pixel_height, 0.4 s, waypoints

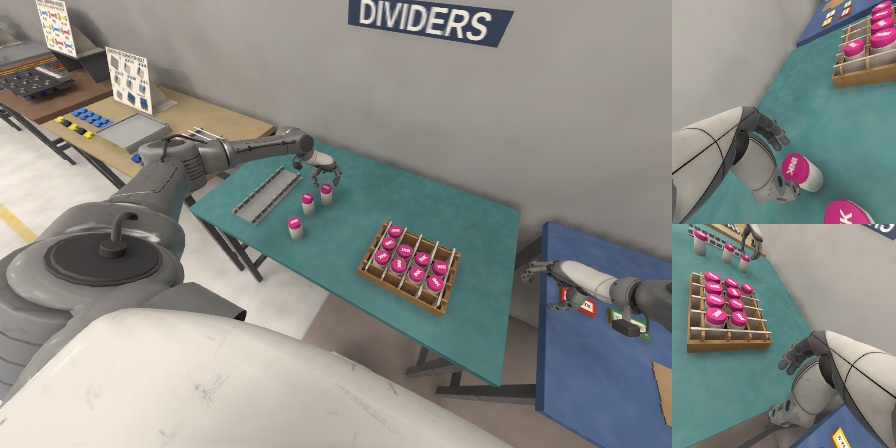R 518 562 199, 0 100 0, -26 0 96, 55, tips 13 15 134, 26 86 136, 7 87 135, -11 43 71. L -40 624 662, 0 100 0, -97 0 -26, 56, tips 13 -14 134, 26 -87 135, 7 -87 136, -11 -43 71. Base. Camera 735, 0 81 59, 100 0 0

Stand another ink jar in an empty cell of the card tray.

R539291172500500500501t500500500i500500500m500499500r499500499 L325186090501500500501t500500500i500499500m500499500r500500500 B500500500
